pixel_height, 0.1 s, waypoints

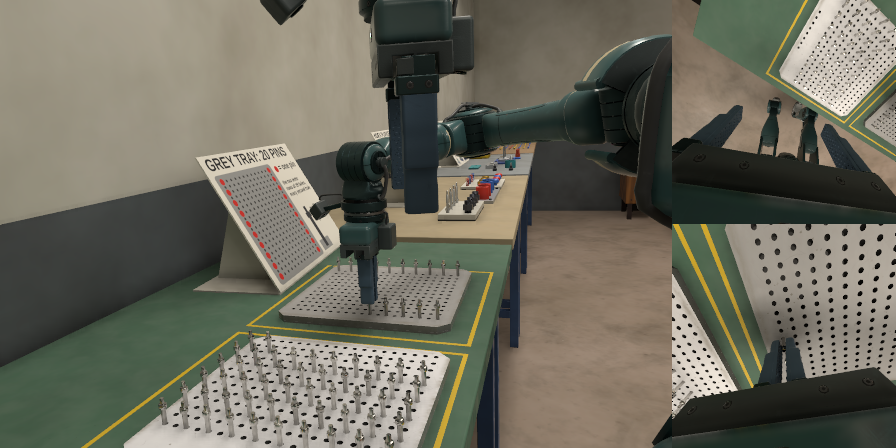R 34 274 797, 0 100 0, 35 0 94, 7. L 53 50 393, 0 100 0, 3 0 100, 110. Base. Camera 319, -1 19 98, 100 7 0

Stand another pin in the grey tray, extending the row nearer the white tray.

R368295042500501500493 B500500500
